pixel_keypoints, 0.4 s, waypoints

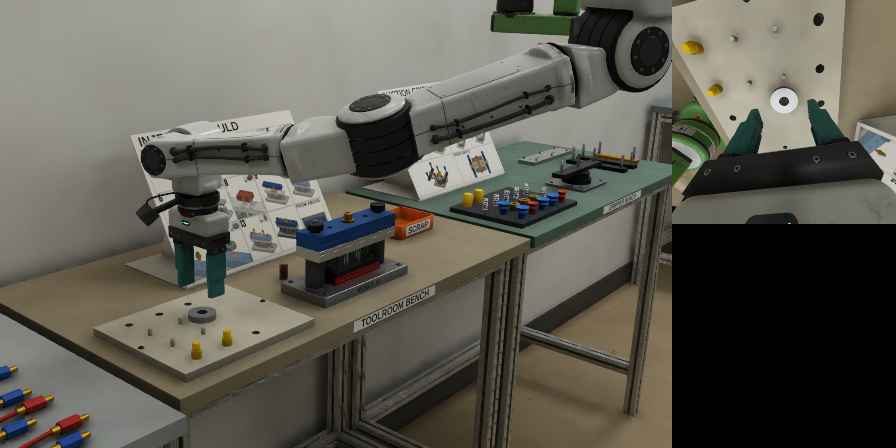R -219 96 1347, -1 95 30, -75 -21 63, 64. Base. Camera 570, 2 -95 -30

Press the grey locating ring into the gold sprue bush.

R363508507383622507350602507 B500500500
